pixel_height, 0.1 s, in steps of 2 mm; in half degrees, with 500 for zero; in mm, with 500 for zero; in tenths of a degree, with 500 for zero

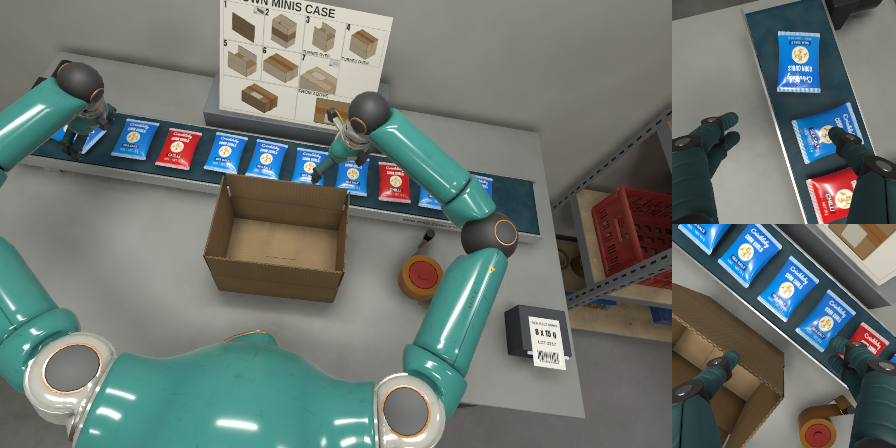R 87 731 525, -12 97 20, 81 -2 59, 99, tips 0 -59 146, 12 58 147, -12 58 147. L -484 790 607, -34 92 20, 44 -3 90, 99, tips 0 59 146, 12 -58 147, -12 -58 147. Base. Camera 1745, 10 88 46, 99 -11 0

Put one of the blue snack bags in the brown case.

R323160487510526504501t500500500i500500500m500500500 L078126470507511520501t500500500i500500500m500500500 B500500500
